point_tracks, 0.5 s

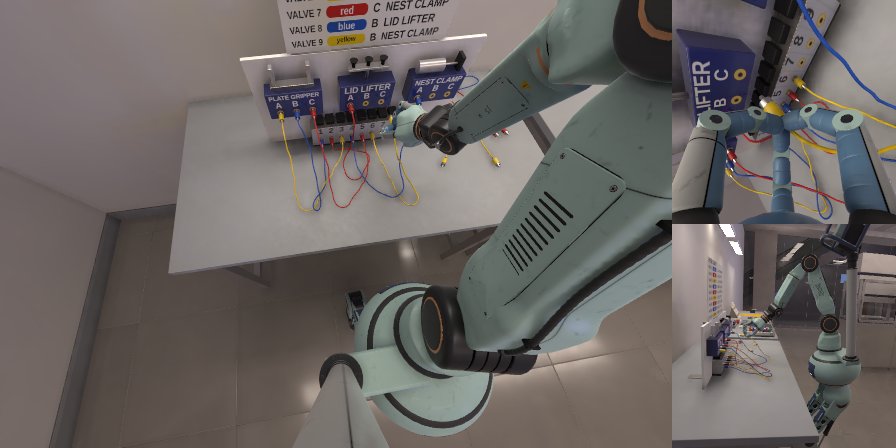R 163 -280 644, -25 -40 88, -5 92 40, 1, tips 0 -8 130, 8 2 133, -9 2 134. Base. Head -9 68. Camera 661, 0 -37 -93
0: (415.5, 126.1, 0.538)
1: (392.2, 121.4, 0.639)
2: (391.1, 129.4, 0.648)
3: (0.000, -0.008, 0.130)
4: (0.008, 0.002, 0.133)
5: (-0.009, 0.002, 0.134)
base: (0.000, 0.000, 0.000)
head: (-0.160, 1.189)

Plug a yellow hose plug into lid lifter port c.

0: (406.9, 116.8, 0.560)
1: (385.4, 113.6, 0.661)
2: (384.4, 121.1, 0.669)
3: (0.000, -0.003, 0.127)
4: (-0.008, -0.004, 0.121)
5: (0.007, -0.004, 0.121)
